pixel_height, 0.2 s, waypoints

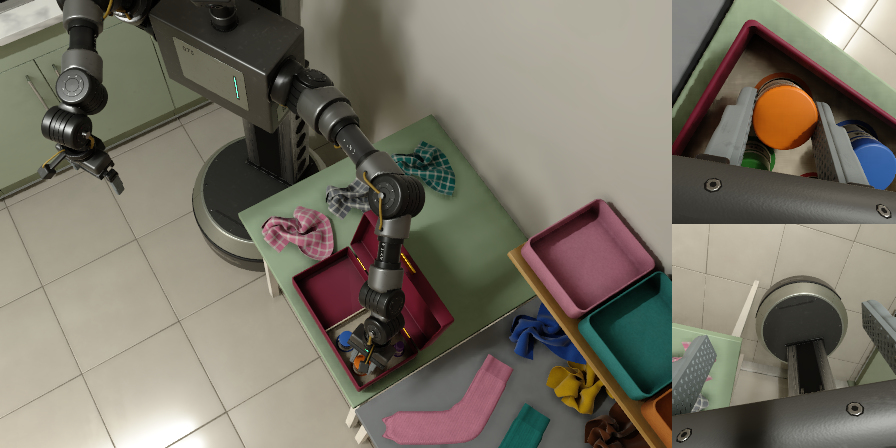R -497 1348 704, 0 100 0, -86 0 51, 110. L 126 1697 355, -19 95 -25, -79 0 61, 41. Base. Camera 1753, 3 91 40, 100 -3 0

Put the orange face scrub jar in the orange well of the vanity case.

R097175405 L361362053500500500460 B500500500
